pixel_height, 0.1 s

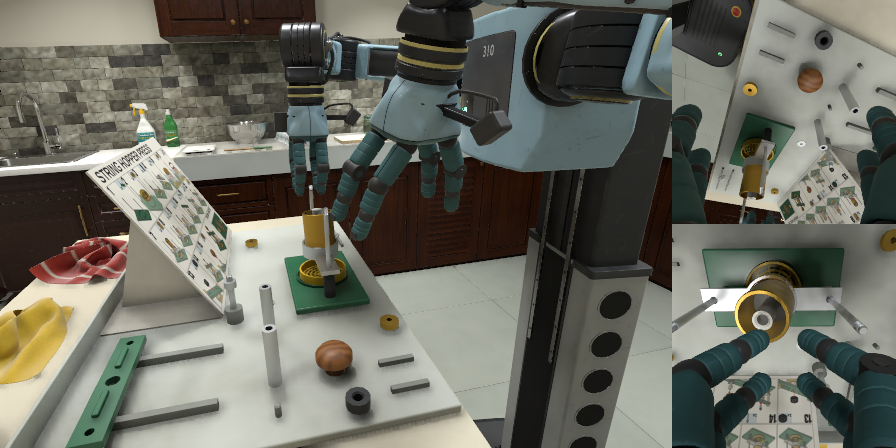R -55 163 663, -3 100 -1, 22 0 -98, 19, tips 19 -18 131, 19 17 131, -19 18 131, -19 -18 131. L 63 126 405, -15 97 22, -83 0 -56, 112, tips 18 66 131, 19 -66 131, -19 -66 131, -19 66 131. Base. Camera 377, -1 34 94, 100 4 0

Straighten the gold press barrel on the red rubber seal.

R307183214500500500502t500498500i500503500m500502500r500498500 L398204251t500500500i500501500m500501500r500499500 B500500500
